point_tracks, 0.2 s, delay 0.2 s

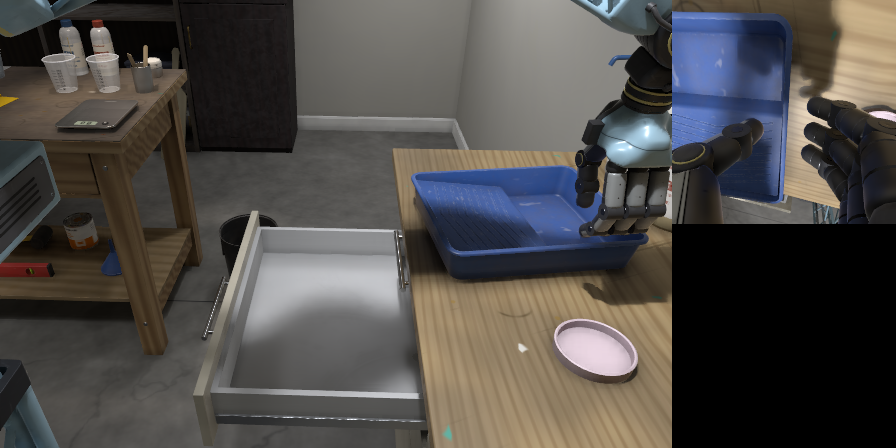R 396 -22 792, -2 76 64, 11 64 -76, 44, tips 0 -35 176, 30 32 178, 0 32 178, -30 32 178. Camera 1443, 1 -84 -54
0: (627.1, 139.9, 0.714)
1: (586.9, 195.9, 0.816)
2: (607.5, 222.2, 0.767)
3: (0.000, -0.035, 0.176)
4: (0.030, 0.032, 0.178)
5: (0.000, 0.032, 0.178)
6: (-0.030, 0.032, 0.178)

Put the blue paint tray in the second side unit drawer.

0: (626.3, 145.5, 0.712)
1: (586.6, 200.4, 0.813)
2: (603.5, 223.9, 0.774)
3: (0.000, -0.030, 0.176)
4: (0.030, 0.027, 0.178)
5: (0.000, 0.027, 0.178)
6: (-0.030, 0.027, 0.178)
